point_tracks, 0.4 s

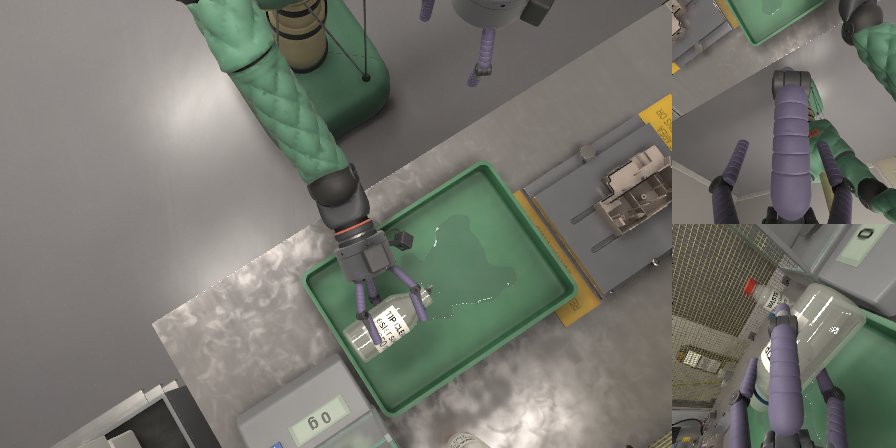R 92 159 896, 40 92 4, -88 37 29, 78. L 160 -226 698, 0 18 98, -84 53 -10, 102. Camera 1007, 0 -19 -98
0: (363.8, 254.4, 0.891)
1: (423.4, 314.8, 0.881)
2: (365.8, 334.8, 0.910)
10: (493.8, -23.0, 0.580)
11: (425.1, 62.0, 0.692)
12: (507.6, 12.1, 0.704)

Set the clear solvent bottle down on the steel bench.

0: (363.6, 254.0, 0.891)
1: (419.5, 315.5, 0.885)
2: (368.9, 333.4, 0.907)
10: (493.7, -23.2, 0.580)
11: (425.0, 61.9, 0.691)
12: (507.5, 12.0, 0.704)
